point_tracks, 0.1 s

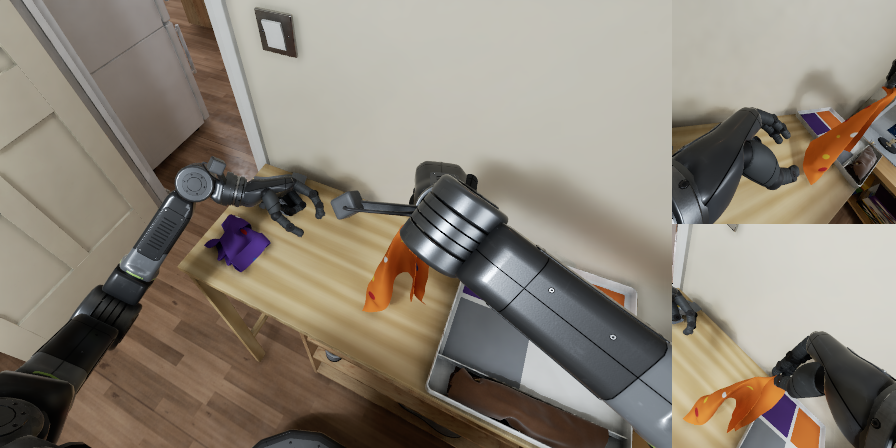R 129 -15 546, 10 41 91, 21 -90 38, 0, tips 15 40 125, 24 50 126, 7 47 126, -10 43 56, -22 41 51. L -55 -6 726, 68 73 5, -66 63 -41, 42, tips 15 -18 124, 24 -75 125, 6 -75 125, -10 -40 66, -21 -39 60. Base. Camera 1613, -5 -58 -81
0: (433.6, 169.2, 0.437)
1: (421.2, 219.1, 0.542)
2: (422.8, 207.1, 0.550)
3: (0.015, 0.040, 0.125)
4: (0.024, 0.050, 0.126)
5: (0.007, 0.047, 0.126)
6: (-0.010, 0.043, 0.056)
7: (-0.022, 0.041, 0.051)
10: (265.4, 175.2, 0.721)
11: (296.2, 230.2, 0.713)
12: (317.7, 210.4, 0.739)
13: (0.015, -0.018, 0.124)
14: (0.024, -0.075, 0.125)
15: (0.006, -0.075, 0.125)
16: (-0.010, -0.040, 0.066)
17: (-0.021, -0.039, 0.060)
base: (0.000, 0.000, 0.000)

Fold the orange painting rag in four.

0: (432.6, 167.9, 0.438)
1: (421.2, 218.1, 0.542)
2: (423.9, 206.4, 0.550)
3: (0.016, 0.055, 0.119)
4: (0.022, 0.044, 0.124)
5: (0.006, 0.040, 0.122)
7: (-0.021, 0.041, 0.052)
10: (265.4, 175.3, 0.721)
11: (296.1, 230.3, 0.714)
12: (317.7, 210.5, 0.739)
13: (0.015, -0.018, 0.125)
14: (0.024, -0.076, 0.126)
15: (0.006, -0.076, 0.125)
